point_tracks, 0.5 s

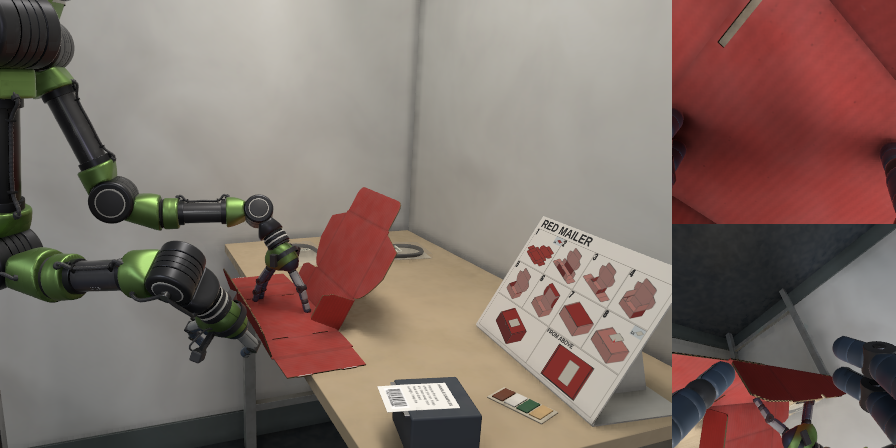R -206 218 1049, -13 53 83, -93 -35 8, 66, tips 0 -42 145, 12 41 146, -12 41 147. L -137 196 1453, -2 97 24, 87 14 -48, 126, tips 0 75 145, 12 -75 147, -12 -75 146. Base. Camera 553, 2 -97 -24
0: (220.6, 315.8, 0.949)
1: (244.5, 350.5, 1.046)
2: (201.5, 333.3, 1.052)
3: (0.000, -0.042, 0.145)
4: (0.012, 0.041, 0.146)
5: (-0.012, 0.041, 0.147)
10: (280.9, 254.9, 1.424)
11: (305.2, 306.0, 1.418)
12: (257.9, 294.4, 1.488)
13: (0.000, 0.075, 0.145)
14: (0.012, -0.075, 0.147)
15: (-0.012, -0.075, 0.146)
base: (0.000, 0.000, 0.000)

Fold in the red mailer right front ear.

0: (218.2, 305.8, 1.005)
1: (254.9, 347.5, 1.096)
2: (186.6, 320.7, 1.109)
3: (0.000, -0.072, 0.146)
4: (0.012, 0.070, 0.148)
5: (-0.012, 0.070, 0.148)
10: (280.1, 259.4, 1.428)
11: (303.1, 310.1, 1.423)
12: (258.6, 299.3, 1.490)
13: (0.000, 0.073, 0.147)
14: (0.012, -0.065, 0.150)
15: (-0.012, -0.063, 0.150)
